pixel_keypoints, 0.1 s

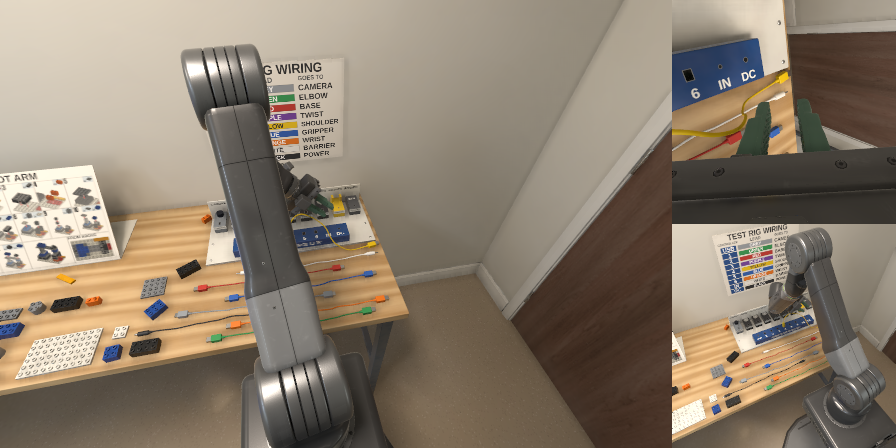R -31 -45 895, 70 41 59, 69 -59 -41, 25. Base. Head -12 44. Camera 755, 0 -72 -70

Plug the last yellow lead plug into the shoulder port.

R467450501493487495502470506 B500500500 E500499
